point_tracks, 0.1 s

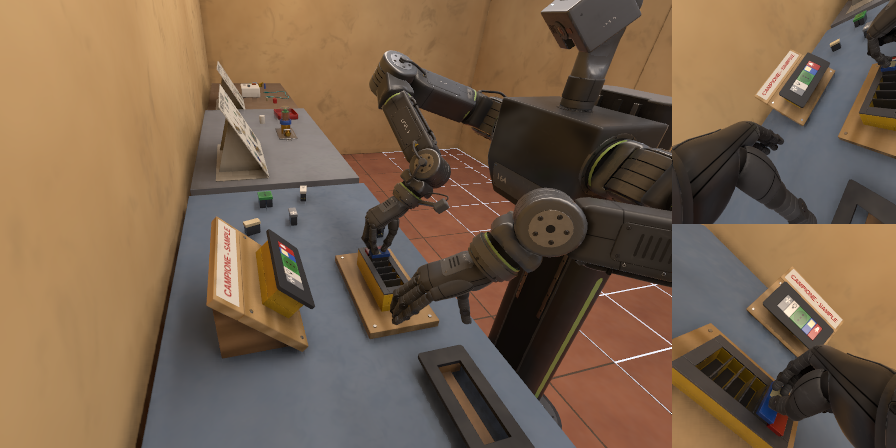R 96 52 781, -5 86 51, -96 10 -25, 6, tips 14 29 105, 20 48 106, 6 49 105, -8 34 55, -18 33 50. L 139 130 511, -4 86 51, 99 11 -11, 81, tips 13 10 103, 18 -89 104, 3 -90 105, -11 -90 102, -24 -88 86. Base. Camera 539, 4 -86 -51
0: (384.8, 198.5, 0.719)
1: (383.6, 245.9, 0.784)
2: (372.7, 247.2, 0.778)
3: (0.014, 0.029, 0.105)
4: (0.020, 0.048, 0.106)
5: (0.006, 0.049, 0.105)
6: (-0.008, 0.034, 0.055)
7: (-0.018, 0.033, 0.050)
10: (447.4, 244.0, 0.449)
11: (466.0, 317.0, 0.505)
12: (395.8, 307.3, 0.516)
13: (0.013, 0.010, 0.103)
14: (0.018, -0.089, 0.104)
15: (0.003, -0.090, 0.105)
16: (-0.011, -0.090, 0.102)
17: (-0.024, -0.088, 0.086)
base: (0.000, 0.000, 0.000)

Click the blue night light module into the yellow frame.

0: (385.1, 200.2, 0.719)
1: (384.9, 247.3, 0.784)
2: (372.4, 248.9, 0.777)
3: (0.013, 0.029, 0.105)
4: (0.021, 0.053, 0.107)
5: (0.006, 0.050, 0.106)
6: (-0.008, 0.033, 0.056)
7: (-0.018, 0.033, 0.051)
10: (447.1, 244.4, 0.449)
11: (465.8, 317.4, 0.505)
12: (395.6, 307.7, 0.516)
